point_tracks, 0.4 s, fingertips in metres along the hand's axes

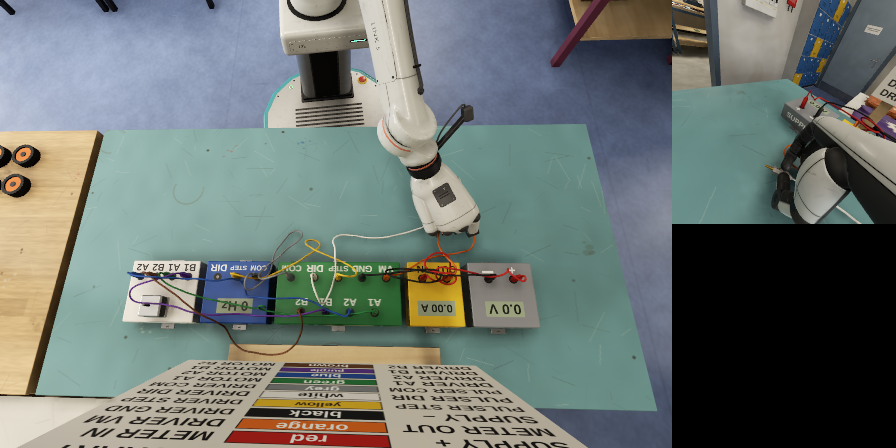R 279 -22 807, 31 18 93, 43 85 -31, 0, tips 24 53 154, 26 79 156, 9 63 92, -14 60 81, -31 59 74. Base. Camera 774, -5 -32 -95
0: (455.3, 201.2, 0.695)
1: (452.2, 210.1, 0.810)
2: (456.8, 217.3, 0.804)
3 thumb: (0.024, 0.053, 0.154)
4 index: (0.026, 0.079, 0.156)
5 middle: (0.009, 0.063, 0.092)
6 ring: (-0.014, 0.060, 0.081)
7 little: (-0.031, 0.059, 0.074)
base: (0.000, 0.000, 0.000)

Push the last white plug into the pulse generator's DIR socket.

0: (457.5, 198.4, 0.682)
1: (453.9, 207.8, 0.797)
2: (458.6, 215.1, 0.791)
3 thumb: (0.024, 0.054, 0.154)
4 index: (0.026, 0.077, 0.156)
5 middle: (0.009, 0.062, 0.095)
6 ring: (-0.014, 0.059, 0.085)
7 little: (-0.031, 0.058, 0.076)
